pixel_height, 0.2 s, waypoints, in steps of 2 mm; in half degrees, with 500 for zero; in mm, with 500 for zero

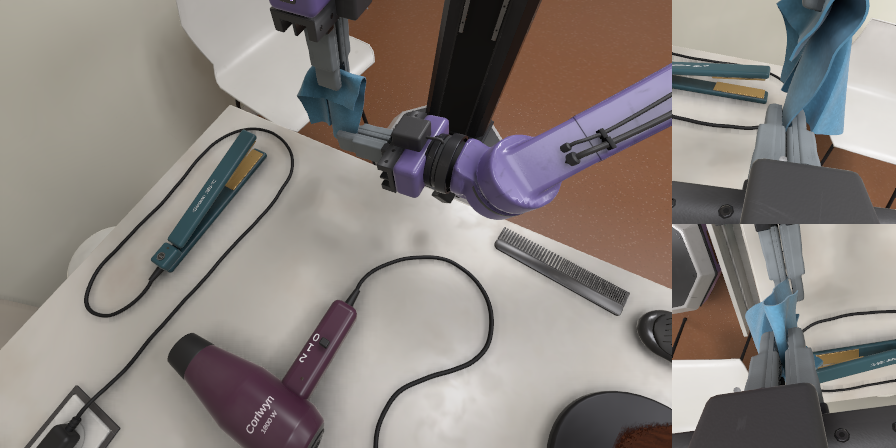R -34 258 327, 0 100 0, -53 0 -85, 9. L -22 350 309, -84 17 52, 53 0 85, 5. Camera 1241, -10 89 44, 99 12 0

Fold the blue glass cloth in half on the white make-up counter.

R332071491500500500499 L354135449495500492495
